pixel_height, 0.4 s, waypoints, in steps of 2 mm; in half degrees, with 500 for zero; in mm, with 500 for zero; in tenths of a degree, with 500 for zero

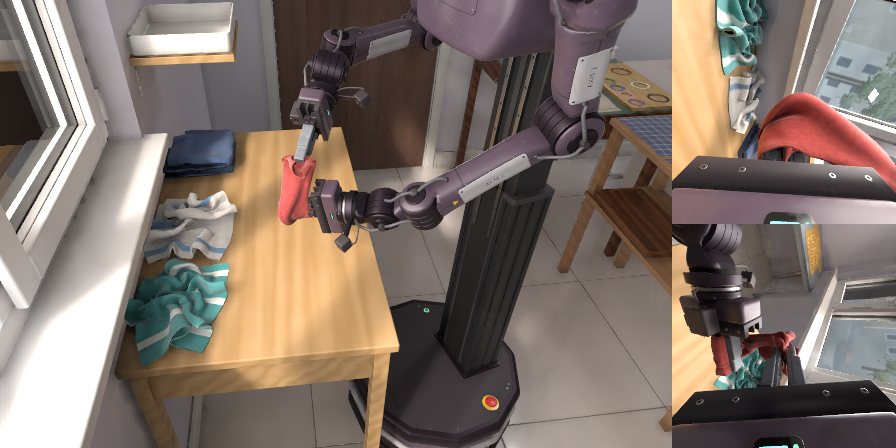R -63 508 815, -25 50 -83, -15 -87 -48, 8. L -101 629 824, -95 16 26, -20 -97 -13, 5. Base. Camera 1577, 0 64 77, 100 0 0

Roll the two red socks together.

R301160531499500501501 L284204475534495494502 B500500500
